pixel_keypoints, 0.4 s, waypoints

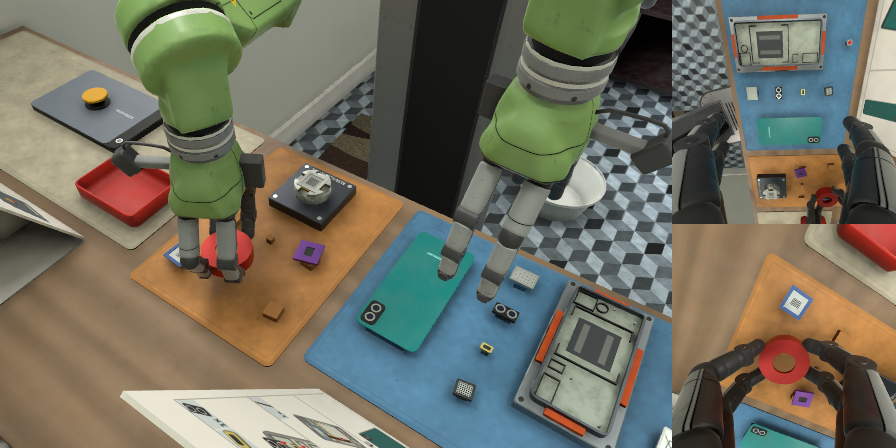R -122 28 591, -1 68 73, 7 -73 68, 40, tips 19 -28 146, 18 28 146, -18 29 146, -18 -29 146. L 155 0 482, -1 67 74, -60 59 -54, 126, tips 18 74 147, 18 -74 147, -18 -74 147, -18 74 147. Camera 497, 1 -68 -74

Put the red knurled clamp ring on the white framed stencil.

R385381502402530512400485494t500510498i500486497m500484496r500515496 L707337500
